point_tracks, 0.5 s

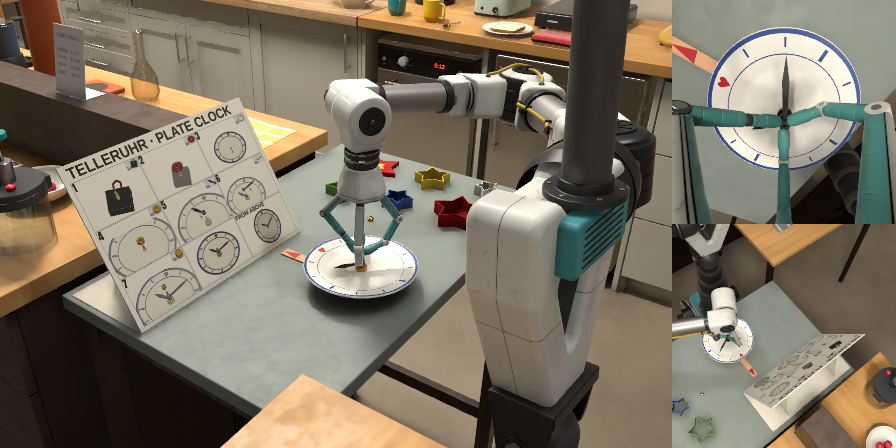R 45 75 1270, 1 87 49, 81 28 -51, 8, tips 0 -10 166, 10 5 167, -9 5 167. Camera 728, -1 -87 -49
0: (360.3, 206.2, 1.211)
1: (353.3, 261.8, 1.277)
2: (366.2, 266.6, 1.263)
3: (0.000, -0.010, 0.166)
4: (0.010, 0.005, 0.167)
5: (-0.009, 0.005, 0.167)

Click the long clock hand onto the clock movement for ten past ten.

0: (360.3, 208.1, 1.213)
1: (355.1, 264.1, 1.277)
2: (364.2, 267.6, 1.267)
3: (0.000, -0.008, 0.165)
4: (0.004, 0.003, 0.165)
5: (-0.003, 0.004, 0.164)
